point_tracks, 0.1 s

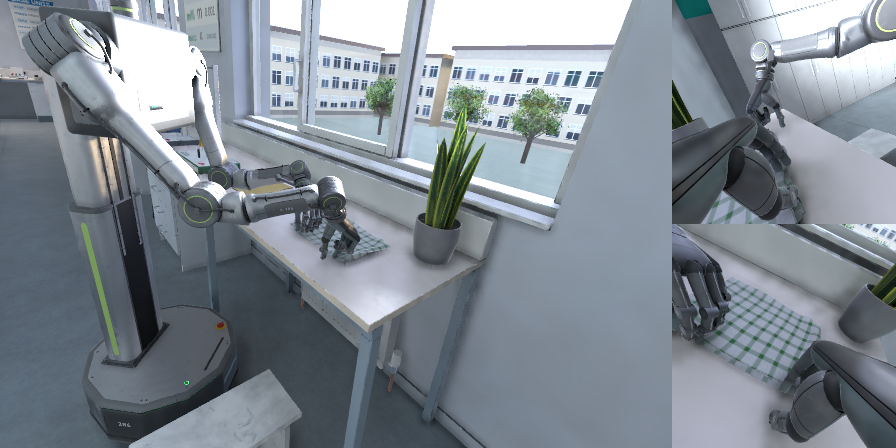R -19 95 1022, -36 84 40, 73 -1 68, 16, tips 18 32 148, 18 80 149, 7 52 88, -12 48 79, -25 46 71. L -128 12 1178, -14 99 -2, -54 -6 84, 30, tips 18 -32 148, 25 -79 149, 5 -79 149, -15 -80 145, -32 -83 130. Camera 1380, 9 -91 -41
0: (343.0, 221.0, 0.974)
1: (324.9, 253.3, 1.010)
2: (333.4, 252.5, 1.035)
3: (0.018, 0.032, 0.148)
4: (0.018, 0.080, 0.149)
5: (0.007, 0.052, 0.088)
6: (-0.012, 0.048, 0.079)
7: (-0.025, 0.046, 0.071)
10: (304.9, 193.9, 1.181)
11: (297.2, 225.8, 1.199)
12: (303.2, 226.7, 1.157)
13: (0.018, -0.032, 0.148)
14: (0.025, -0.079, 0.149)
15: (0.005, -0.079, 0.149)
16: (-0.015, -0.080, 0.145)
17: (-0.032, -0.083, 0.130)

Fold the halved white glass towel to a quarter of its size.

0: (343.0, 221.2, 0.975)
1: (324.8, 253.6, 1.010)
2: (333.4, 252.7, 1.035)
4: (0.017, 0.082, 0.150)
10: (304.8, 194.6, 1.182)
11: (297.0, 226.4, 1.200)
12: (303.1, 227.3, 1.158)
13: (0.018, -0.031, 0.149)
15: (0.005, -0.080, 0.149)
